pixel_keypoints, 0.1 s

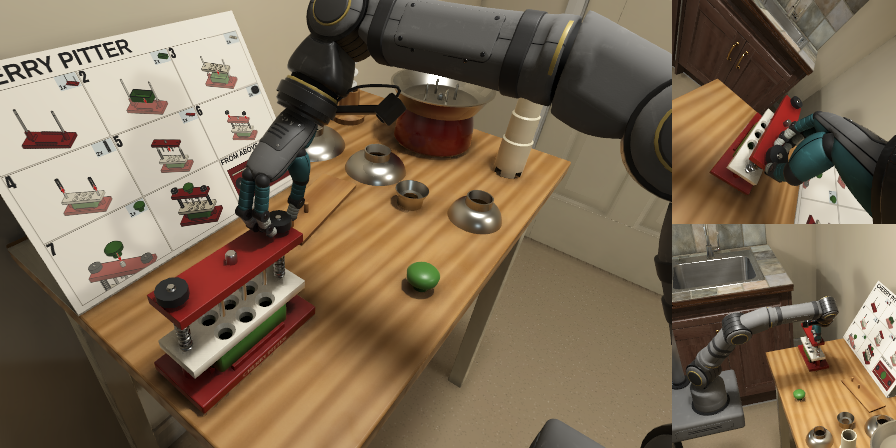R -64 -6 498, -5 78 62, -71 41 -57, 22, tips 13 21 104, 20 55 105, 6 56 105. Base. Camera 456, 5 -78 -62

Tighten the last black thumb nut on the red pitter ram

R439340504454489484430492520t500512497i499495499m499494498 B500500500
